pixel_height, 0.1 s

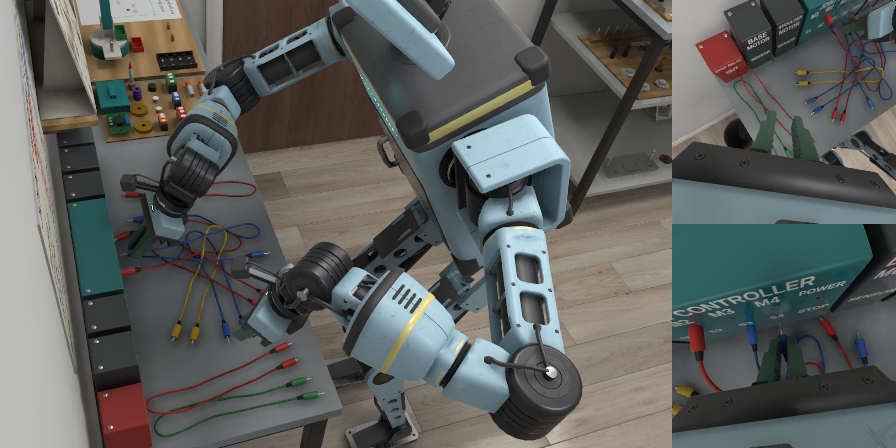R -242 1069 906, -50 85 -17, -33 -1 94, 11. L -20 929 652, -45 87 19, 39 0 92, 23. Base. Camera 1110, 9 72 69, 99 -13 0

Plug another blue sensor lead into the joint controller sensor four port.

R132248041500499501489 L245325181 B500500500
